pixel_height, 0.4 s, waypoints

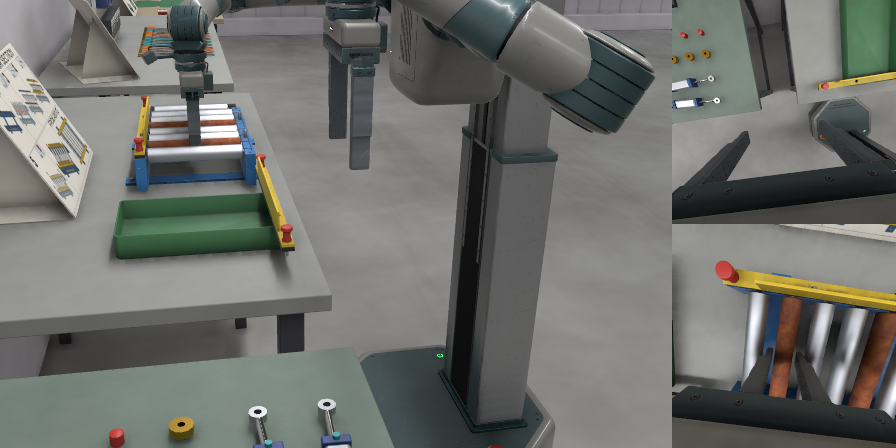R -300 474 1568, 0 100 0, -20 0 98, 41. L 20 287 963, 0 100 0, -19 0 98, 128. Base. Camera 544, 1 39 92, 100 -1 0

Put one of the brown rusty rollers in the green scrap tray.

R194144070500500500460 L347143257500500500500 B500501500
